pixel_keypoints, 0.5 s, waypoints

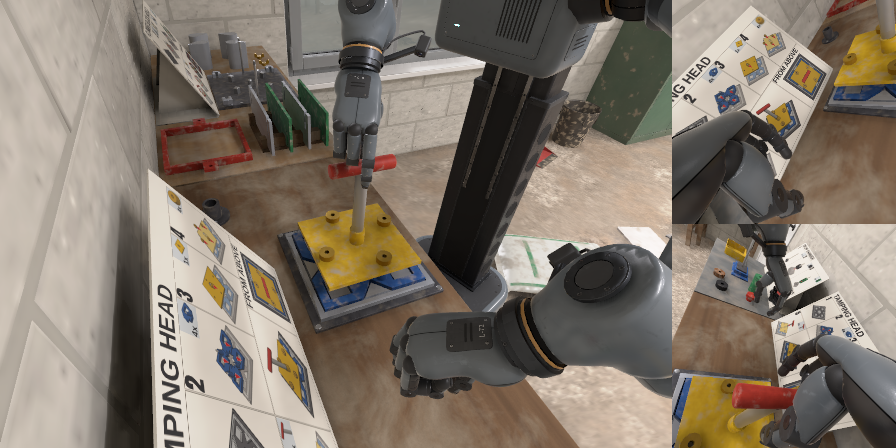R 41 -94 583, -2 75 66, -16 65 -74, 40, tips 16 8 124, 27 85 125, 6 44 73, -13 40 65. L 106 175 424, -2 75 66, 97 17 -16, 24, tips 17 -19 124, 26 -74 125, 6 -44 75, -13 -41 66. Camera 1324, 2 -75 -66

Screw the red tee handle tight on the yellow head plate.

R529265470526370478521401470t500499500i500501500m500500502r500500502 L615635500612733499570718501t500500500i500500500m500500500r500500500
